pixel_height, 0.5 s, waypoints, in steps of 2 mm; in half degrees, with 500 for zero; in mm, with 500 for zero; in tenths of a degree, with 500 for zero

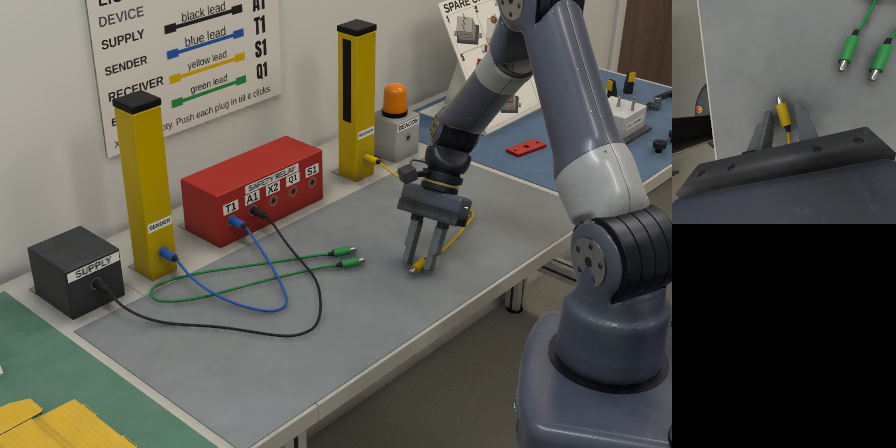R 134 843 1381, -26 89 -38, -82 0 57, 31. Base. Camera 1660, 0 49 87, 100 1 0

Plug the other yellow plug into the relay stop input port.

R418260408500500500469 B500500500
